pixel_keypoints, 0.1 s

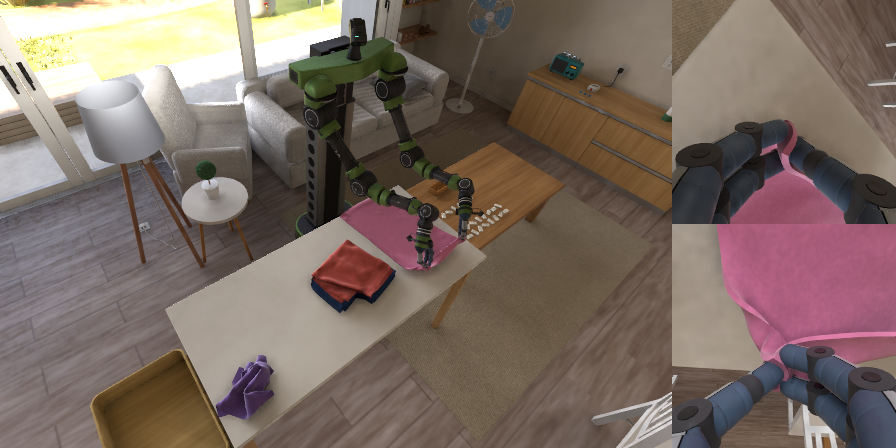R 401 176 1584, 24 84 49, 66 -51 55, 0, tips 0 -9 145, 12 6 146, -12 4 145. L 606 58 1705, -1 97 24, -26 23 -94, 0, tips 0 8 146, 12 -6 148, -12 -3 148. Base. Camera 2140, 5 -66 -75

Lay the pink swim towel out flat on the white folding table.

R585525500t500515493i500489495m500491496 L627481500626518499626517499t500482491i500513493m500514493 B500500500
